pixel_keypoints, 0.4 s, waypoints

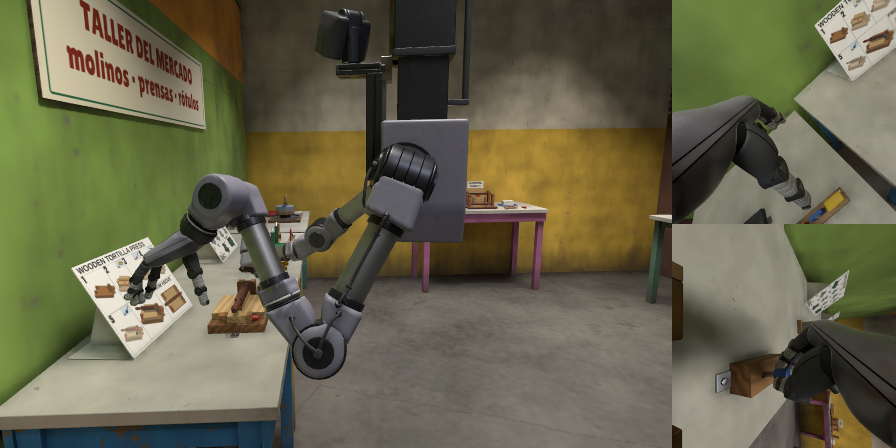R -298 212 1719, 46 70 54, -67 -12 73, 9, tips 14 35 123, 22 60 125, 5 58 125, -12 42 57, -28 40 51. L -303 137 794, -2 98 18, 99 5 -13, 96, tips 15 12 123, 26 -106 124, 5 -106 125, -16 -106 122, -40 -102 103. Base. Camera 566, -1 -99 -17

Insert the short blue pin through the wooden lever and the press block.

R412523494428558492425556487t507540478i498476489m500480489r500500500l500500500 L335514500367611500310604501t500500500i500500500m500500500l500500500 B500500500
